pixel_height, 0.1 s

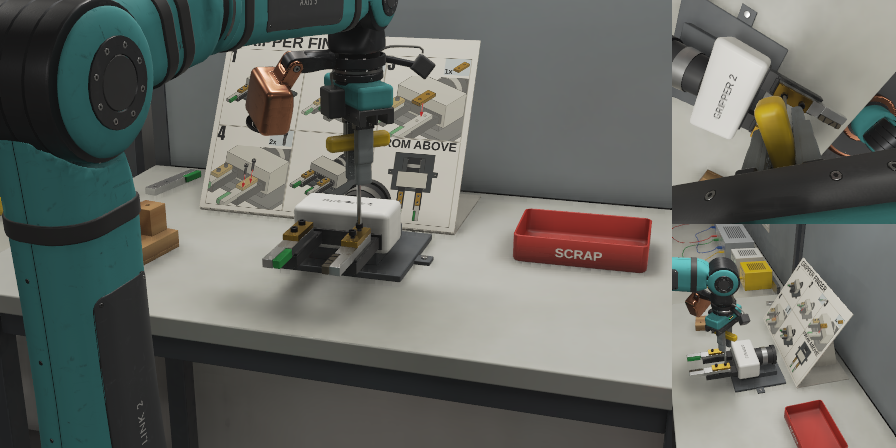R 22 381 1264, 0 100 0, 40 0 -92, 17. Base. Camera 536, -1 34 94, 100 2 0

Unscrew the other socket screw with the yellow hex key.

R357169157500498500483 B500500500
